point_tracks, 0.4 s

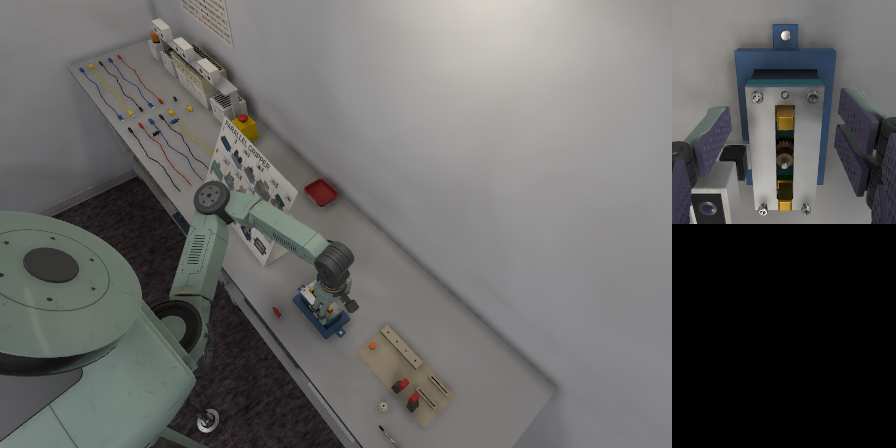R -12 229 1063, -3 59 81, -76 51 -40, 71. Base. Camera 1094, 3 -59 -81
0: (331.9, 286.0, 0.966)
1: (343.2, 296.1, 1.081)
2: (317.8, 315.8, 1.045)
base: (0.000, 0.000, 0.000)

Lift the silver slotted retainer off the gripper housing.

0: (331.6, 290.0, 0.984)
1: (342.8, 299.6, 1.100)
2: (317.9, 319.0, 1.063)
